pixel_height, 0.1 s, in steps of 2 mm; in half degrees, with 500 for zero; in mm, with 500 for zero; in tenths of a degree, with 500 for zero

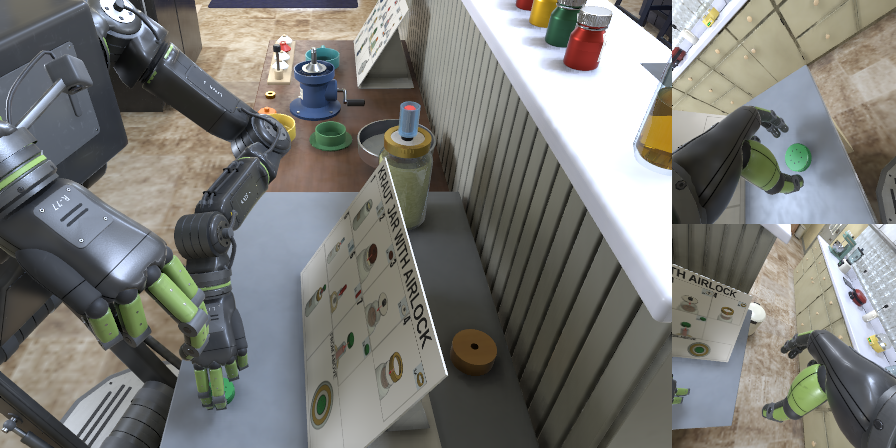R -160 345 284, 0 100 0, 94 0 -35, 80, tips 15 -1 124, 24 94 126, 6 94 125, -10 40 66, -21 39 59. L -183 693 463, 0 100 0, -20 0 98, 67, tips 15 -6 125, 24 -88 125, 6 -88 125, -10 -40 66, -22 -39 59. Base. Camera 1540, 0 64 77, 100 0 0

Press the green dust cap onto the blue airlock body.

R143322597500500500499t500500500i499499500m500501500r500500500l500500500 L214378422500500500499t500500500i500500500m500500500r500500499l500500500 B500500500
